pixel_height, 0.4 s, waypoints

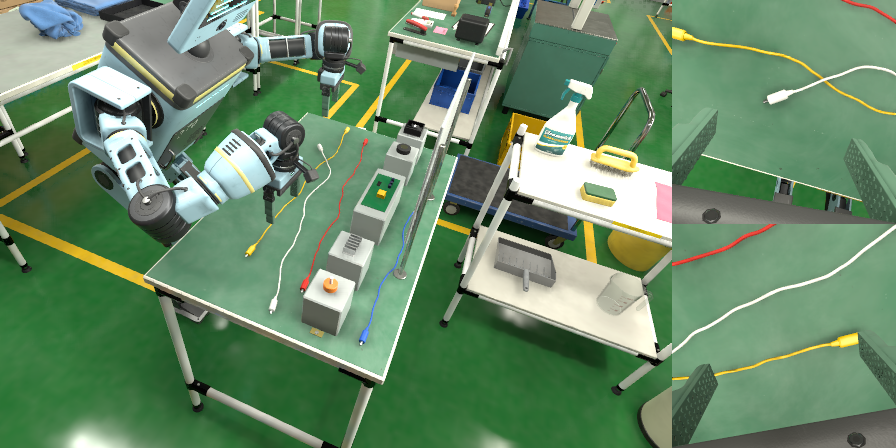R -62 685 779, 1 100 -2, -41 -1 -91, 110. L 48 635 1230, 2 100 1, -28 2 -96, 99. Base. Camera 816, 7 69 72, 99 -10 0

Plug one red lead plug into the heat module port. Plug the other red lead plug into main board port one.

R284213123493530496500 L338108163503466493491 B500500500
